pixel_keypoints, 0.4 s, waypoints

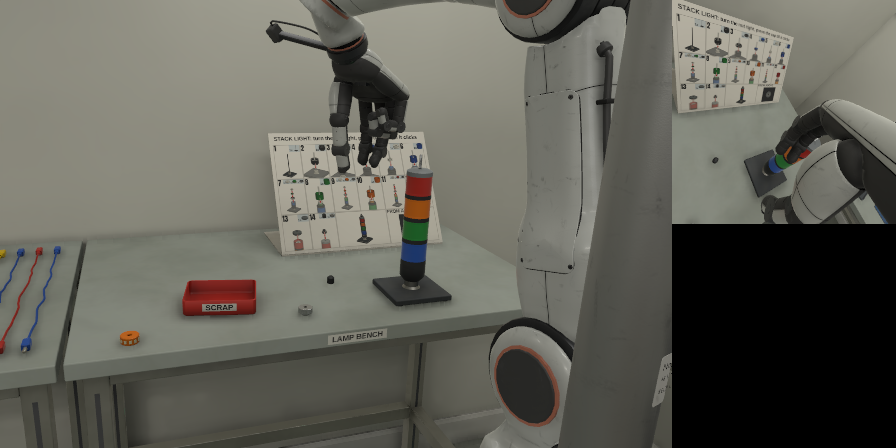R 36 -116 1043, -4 96 27, 55 -21 81, 62, tips 21 25 176, 33 108 177, 9 108 177, -14 57 94, -30 55 85. Camera 461, 4 -96 -28

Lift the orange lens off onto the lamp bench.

R577255539563359542581354535t500501500i500500500m500500500r500500500l500500500
